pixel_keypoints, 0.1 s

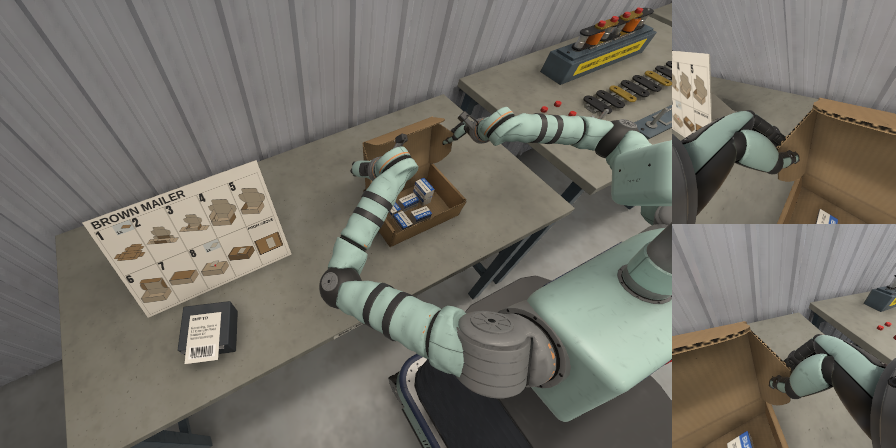R 329 -248 1011, -57 35 74, 39 -68 62, 0, tips 14 33 104, 17 44 105, 8 44 105. L 88 -145 945, 26 1 97, 96 9 -26, 0, tips 16 -34 104, 18 -45 106, 3 -42 104. Base. Camera 896, -2 -56 -83

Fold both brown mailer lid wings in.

R641341495605381493607373499t503525488i499483491m497490494 L526408500537420500530420500t502476488i499519491m501506497
